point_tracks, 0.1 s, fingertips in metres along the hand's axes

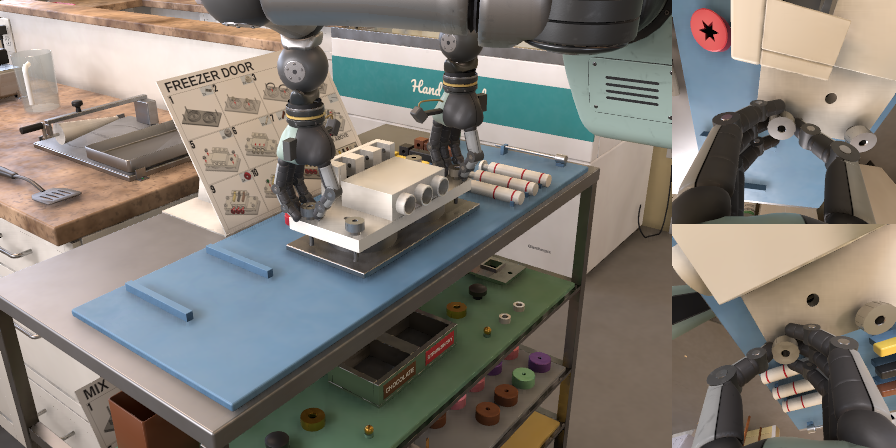R 221 -99 1338, 4 91 41, -50 -34 79, 17, tips 0 -16 143, 23 10 144, 0 18 146, -23 10 144. L -42 -24 1200, 3 91 41, 83 20 -51, 17, tips 0 15 143, 23 -8 144, 0 -20 146, -23 -11 144. Base. Camera 566, -4 -91 -42
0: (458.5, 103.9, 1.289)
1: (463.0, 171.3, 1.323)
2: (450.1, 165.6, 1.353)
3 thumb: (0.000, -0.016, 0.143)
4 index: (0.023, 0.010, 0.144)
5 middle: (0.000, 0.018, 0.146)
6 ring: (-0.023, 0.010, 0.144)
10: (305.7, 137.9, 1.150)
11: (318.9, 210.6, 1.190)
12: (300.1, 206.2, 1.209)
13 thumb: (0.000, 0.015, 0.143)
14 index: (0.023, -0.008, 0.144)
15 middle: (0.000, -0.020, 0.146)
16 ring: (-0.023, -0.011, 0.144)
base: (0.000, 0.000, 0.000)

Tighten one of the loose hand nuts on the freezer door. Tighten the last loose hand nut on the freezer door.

0: (457.9, 103.4, 1.290)
1: (458.7, 169.7, 1.330)
2: (453.1, 166.2, 1.348)
3 thumb: (0.000, 0.001, 0.134)
4 index: (0.023, 0.004, 0.142)
5 middle: (0.000, 0.003, 0.141)
6 ring: (-0.023, 0.005, 0.142)
10: (305.3, 137.6, 1.150)
11: (313.6, 209.7, 1.193)
12: (304.6, 206.5, 1.207)
13 thumb: (0.000, -0.002, 0.134)
14 index: (0.023, -0.004, 0.142)
15 middle: (0.000, -0.004, 0.141)
16 ring: (-0.023, -0.007, 0.142)
